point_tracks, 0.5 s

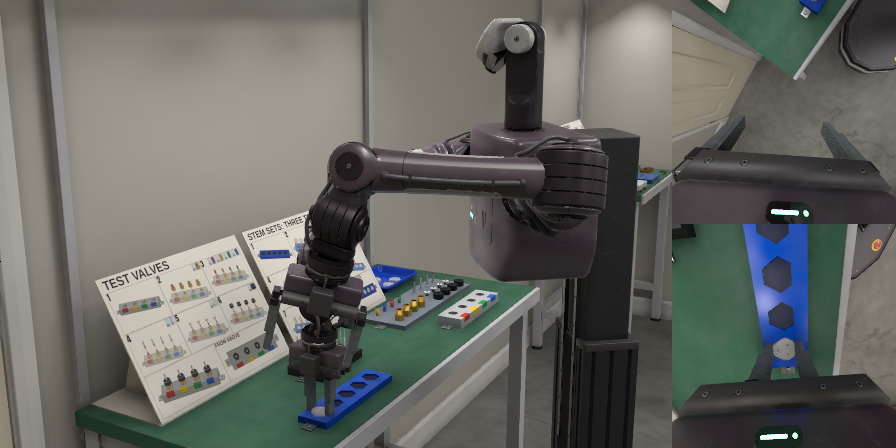R -30 345 1590, 1 97 22, 85 11 -52, 30. L -41 185 1244, -23 92 33, 97 23 3, 110. Base. Camera 1519, -2 -97 -22
0: (318.4, 345.2, 1.564)
1: (308.5, 401.8, 1.603)
2: (330.6, 407.5, 1.577)
10: (325.1, 275.5, 1.204)
11: (349.8, 357.5, 1.245)
12: (264.6, 337.8, 1.242)
base: (0.000, 0.000, 0.000)

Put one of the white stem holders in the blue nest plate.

0: (318.1, 345.5, 1.565)
1: (305.0, 401.2, 1.608)
2: (333.8, 408.7, 1.575)
10: (325.0, 275.5, 1.204)
11: (349.7, 357.5, 1.246)
12: (264.6, 337.9, 1.242)
